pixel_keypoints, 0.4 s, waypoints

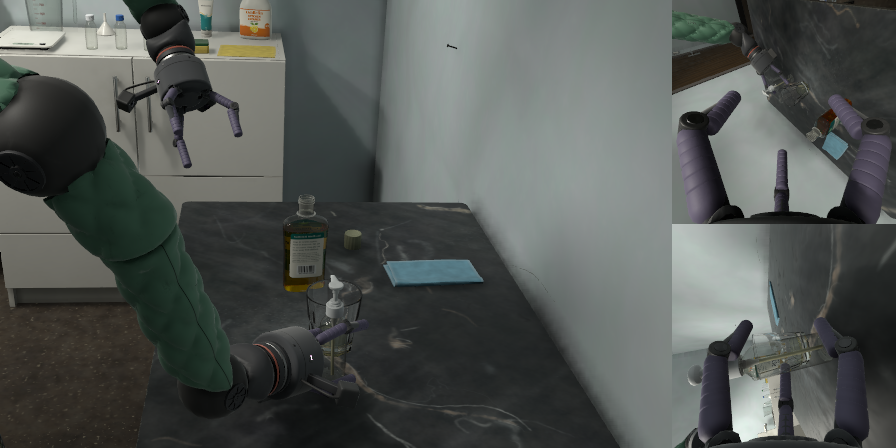R 9 166 1070, 60 -5 80, 21 97 -10, 78. L -204 -119 1201, 32 86 -39, -50 51 70, 102. Camera 648, 5 -91 -42

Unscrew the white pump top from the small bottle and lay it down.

R448705499503662496508698503 L347289500352415500382346500
